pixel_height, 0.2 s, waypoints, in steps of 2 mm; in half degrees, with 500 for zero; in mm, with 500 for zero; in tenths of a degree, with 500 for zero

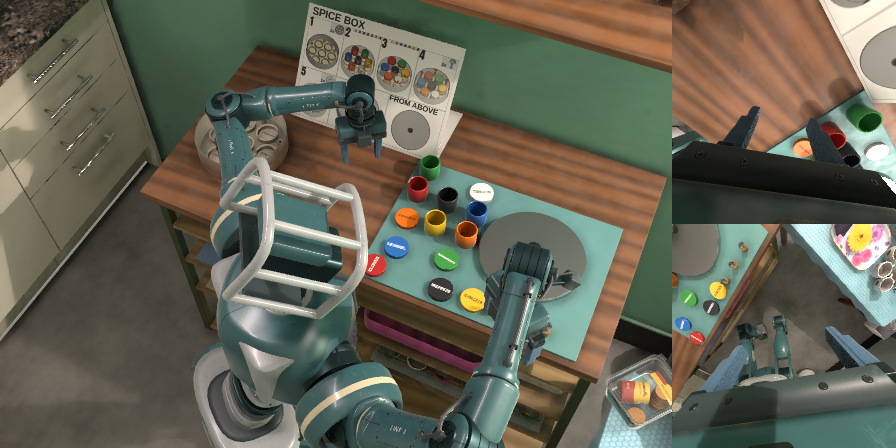R 248 1216 634, 0 100 0, 43 0 -90, 110. L 0 1423 1215, -1 100 0, 98 1 19, 66. Base. Camera 2348, -3 81 58, 100 4 0

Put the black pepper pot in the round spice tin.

R508329566 L379159461500497499500
